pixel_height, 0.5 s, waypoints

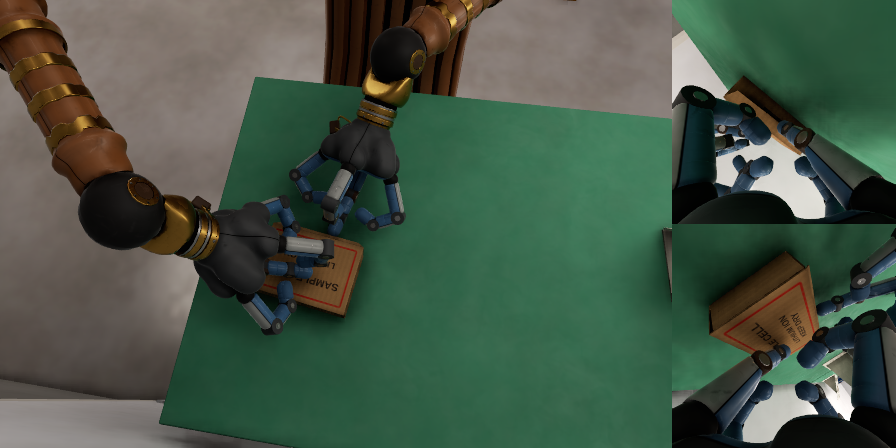R -71 638 184, 59 81 0, 81 -59 -1, 15, tips 0 0 178, 34 0 133, 0 35 132, -34 0 132. L -25 675 270, -35 60 -72, 25 80 54, 14, tips 0 -1 179, 34 0 132, 0 -34 132, -34 0 132. Base. Camera 708, -3 93 38, 100 3 0

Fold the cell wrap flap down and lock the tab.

R307273057500500500501t500500501i500500500m500500500r500500501 L334226034500500500501t500501500i501500500m500500500r500500500 B500500500
